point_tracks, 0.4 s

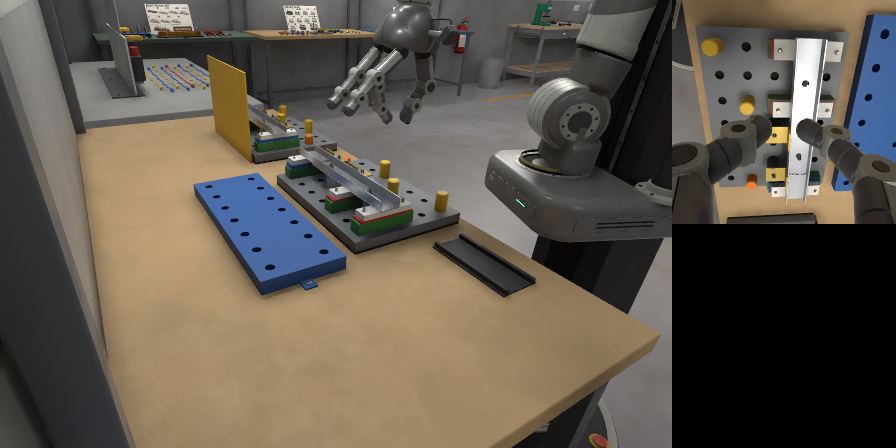R 113 -208 775, -10 89 44, -86 14 -48, 20, tips 0 -23 176, 30 124 157, 0 21 178, -30 122 159. Base. Camera 1282, 3 -87 -48
0: (407.5, 40.1, 0.722)
1: (404.7, 110.3, 0.785)
2: (387.4, 110.6, 0.765)
3: (0.000, -0.023, 0.176)
4: (0.030, 0.124, 0.157)
5: (0.000, 0.021, 0.178)
6: (-0.030, 0.122, 0.159)
base: (0.000, 0.000, 0.000)

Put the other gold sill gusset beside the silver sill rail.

done
